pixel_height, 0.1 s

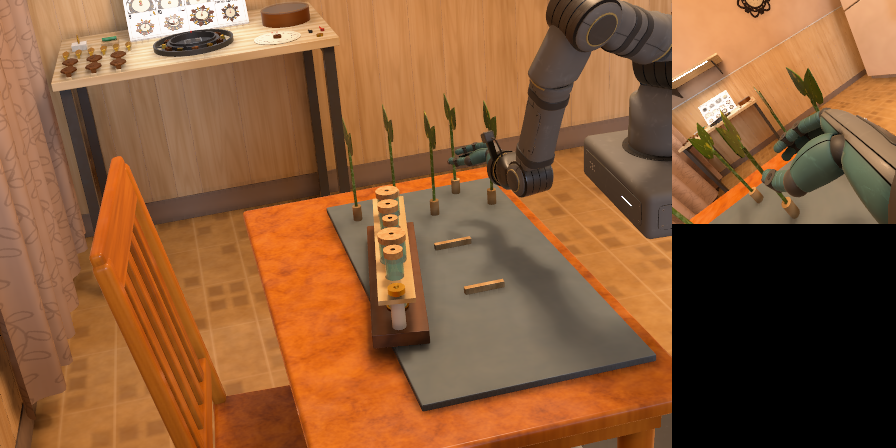R 155 697 1685, -84 22 50, 52 1 86, 22, tips 13 22 104, 18 57 105, 3 57 105. Base. Camera 845, -5 43 90, 99 11 0

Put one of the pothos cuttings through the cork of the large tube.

R456156143507506510501t500500500i500500500 B500500500
